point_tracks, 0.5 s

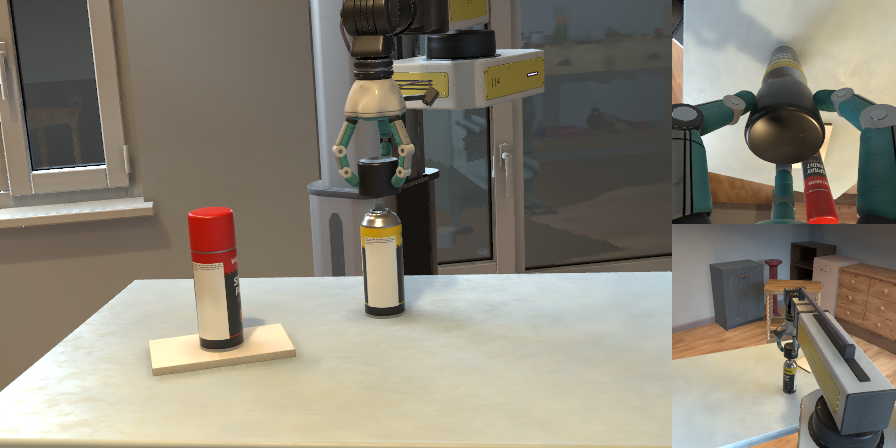R 66 -75 1510, 6 97 22, -28 23 -93, 59, tips 0 -37 146, 33 19 146, -33 19 146. Camera 1299, -6 -97 -23
0: (374.0, 96.4, 1.483)
1: (383.7, 169.9, 1.546)
2: (371.4, 179.4, 1.473)
3: (0.000, -0.037, 0.146)
4: (0.033, 0.019, 0.146)
5: (-0.033, 0.019, 0.146)

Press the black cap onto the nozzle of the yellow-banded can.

0: (375.7, 131.7, 1.495)
1: (384.2, 204.1, 1.552)
2: (374.4, 213.1, 1.492)
3: (0.000, -0.013, 0.137)
4: (0.003, 0.001, 0.132)
5: (-0.003, 0.000, 0.133)
